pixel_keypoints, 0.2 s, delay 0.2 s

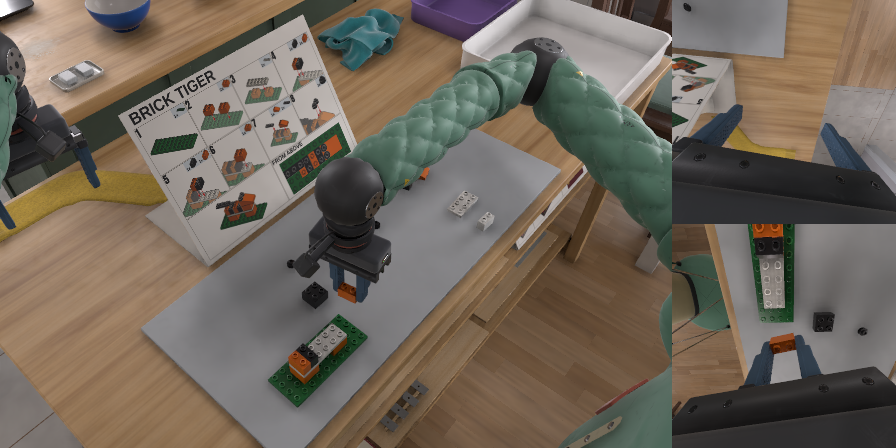R 22 99 904, 3 67 74, -86 -36 36, 30. L -392 -36 805, 2 67 74, -76 49 -42, 110. Camera 829, -2 -67 -74

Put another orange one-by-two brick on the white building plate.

R480578452493662457474641457 L179356500169493500260428500
